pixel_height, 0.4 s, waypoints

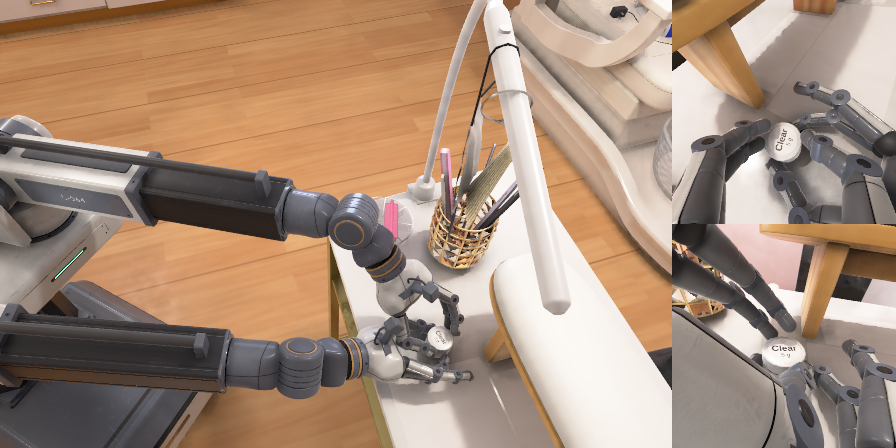R 168 746 307, 89 35 29, 36 -17 -92, 59, tips 0 -29 145, 12 71 147, -12 22 147. L 169 722 309, 58 70 -42, -71 17 -69, 34, tips 0 27 145, 12 -21 145, -12 -28 147. Camera 766, 0 80 59, 100 0 0

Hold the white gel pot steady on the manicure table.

R436342020500500500485t500511497i500500500m500485495 L439335044500528500486t500494499i500501500m500510498
